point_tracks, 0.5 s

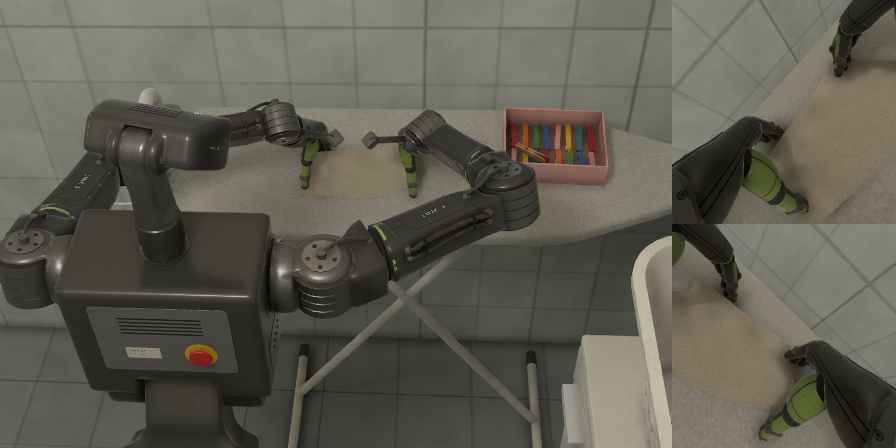R 146 -105 2007, 3 68 73, -8 -73 68, 96, tips 15 -12 123, 21 106 124, 4 105 126, -13 107 122, -29 104 102. L -43 -120 2036, 5 68 73, -35 70 -63, 96, tips 16 10 123, 21 -106 124, 4 -104 126, -13 -107 122, -28 -104 102. Camera 2268, -5 -69 -72
0: (409.5, 125.0, 1.919)
1: (411.9, 190.8, 1.967)
2: (404.6, 150.7, 2.046)
3: (0.015, -0.012, 0.123)
4: (0.021, 0.106, 0.124)
5: (0.004, 0.105, 0.126)
6: (-0.013, 0.107, 0.122)
7: (-0.029, 0.104, 0.102)
10: (309.9, 118.7, 1.948)
11: (303.6, 182.8, 2.000)
12: (324.1, 145.0, 2.072)
13: (0.016, 0.010, 0.123)
14: (0.021, -0.106, 0.124)
15: (0.004, -0.104, 0.126)
16: (-0.013, -0.107, 0.122)
17: (-0.028, -0.104, 0.102)

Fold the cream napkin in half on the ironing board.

0: (409.0, 123.0, 1.927)
1: (411.3, 188.7, 1.973)
2: (404.0, 149.2, 2.054)
4: (0.021, 0.106, 0.125)
7: (-0.028, 0.104, 0.102)
10: (311.5, 116.5, 1.956)
11: (305.1, 180.6, 2.007)
12: (325.6, 143.1, 2.080)
13: (0.016, 0.008, 0.123)
15: (0.004, -0.107, 0.125)
